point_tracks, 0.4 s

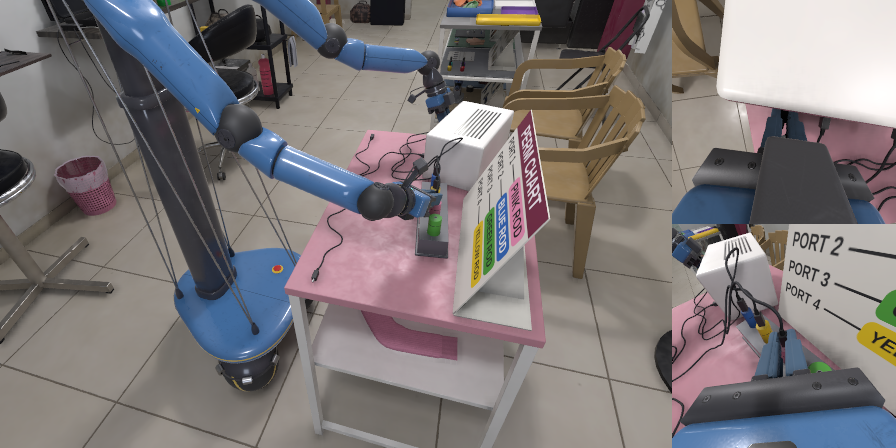R 237 -65 972, 70 -9 71, 66 45 -60, 11. L 380 -326 1362, 39 84 38, -58 54 -61, 11. Base. Camera 1478, -5 -77 -64
0: (403.6, 198.5, 0.887)
1: (427.2, 193.8, 0.981)
2: (437.5, 199.0, 0.963)
10: (436.4, 93.3, 1.316)
11: (444.8, 129.0, 1.352)
12: (448.5, 125.4, 1.371)
base: (0.000, 0.000, 0.000)

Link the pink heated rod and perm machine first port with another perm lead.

0: (403.6, 197.5, 0.886)
1: (429.2, 194.2, 0.976)
2: (435.8, 197.7, 0.964)
10: (435.5, 93.1, 1.317)
11: (444.8, 128.1, 1.356)
12: (447.2, 125.8, 1.368)
base: (0.000, 0.000, -0.001)
